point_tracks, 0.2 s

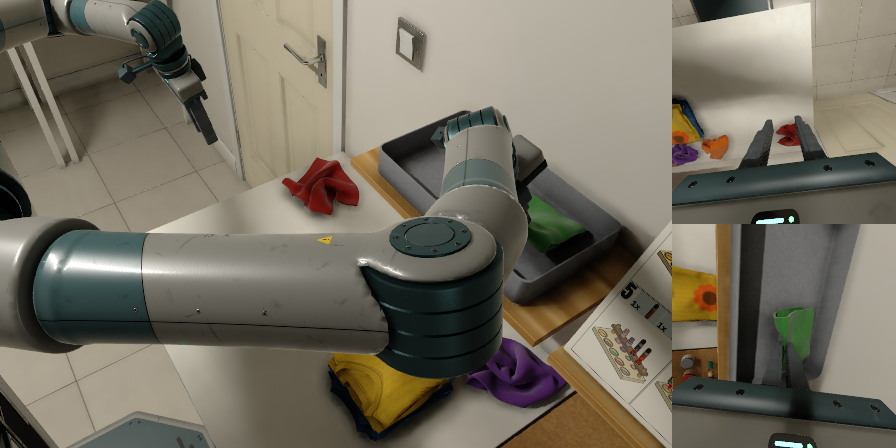R 290 -7 939, 44 37 82, 72 -69 -8, 7. L -275 -196 1246, 18 59 79, -54 -61 58, 40. Base. Camera 1115, 0 -69 -73
0: (501.4, 187.1, 0.841)
1: (511.3, 224.6, 0.940)
2: (523.8, 212.8, 0.938)
10: (183.3, 86.2, 1.152)
11: (199.0, 123.0, 1.264)
12: (210.7, 137.8, 1.229)
base: (0.000, 0.000, 0.000)

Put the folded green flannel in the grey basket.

0: (498.5, 192.6, 0.847)
1: (504.9, 232.5, 0.945)
2: (516.5, 222.3, 0.945)
10: (183.4, 86.2, 1.152)
11: (199.0, 123.0, 1.264)
12: (210.7, 137.9, 1.229)
